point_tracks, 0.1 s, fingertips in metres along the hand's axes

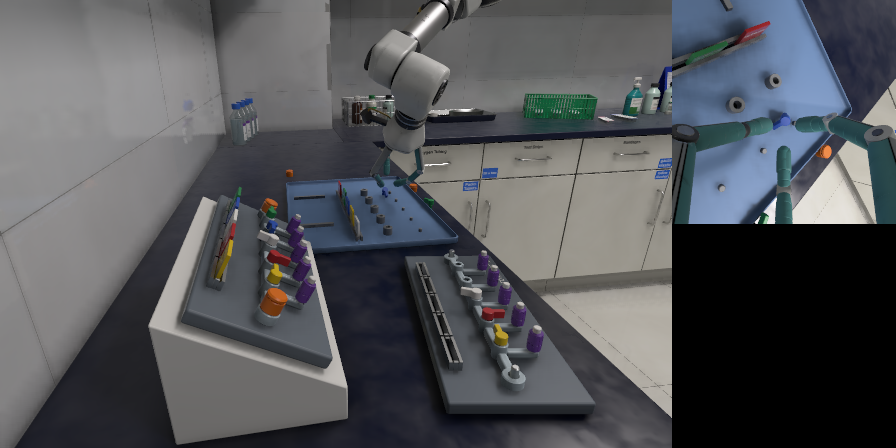R 122 -104 952, -8 46 88, 79 -51 34, 27, tips 0 -20 200, 17 10 199, -17 10 200. Base. Camera 326, -2 -92 -38
0: (398.9, 145.4, 0.846)
1: (380.0, 182.8, 0.944)
2: (395.1, 173.3, 0.960)
3 thumb: (0.000, -0.020, 0.200)
4 index: (0.017, 0.010, 0.199)
5 middle: (-0.017, 0.010, 0.200)
base: (0.000, 0.000, 0.000)

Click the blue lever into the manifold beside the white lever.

0: (398.5, 145.9, 0.848)
1: (379.6, 183.0, 0.947)
2: (394.8, 173.6, 0.962)
3 thumb: (0.000, -0.019, 0.199)
